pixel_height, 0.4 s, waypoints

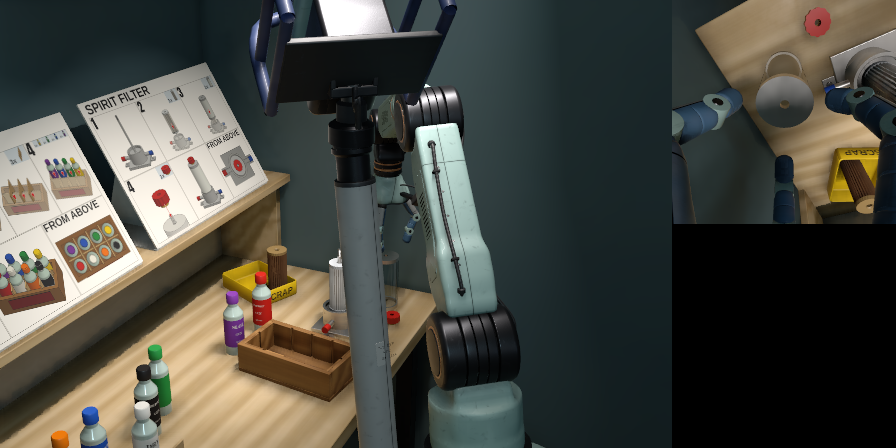R 105 709 1628, 0 100 -1, -98 -1 -19, 73, tips 0 -45 147, 39 22 147, -39 23 146. Base. Camera 871, 0 38 92, 100 1 0

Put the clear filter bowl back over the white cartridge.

R385261108501500500501t500500500i500500500m500500500 B500500500
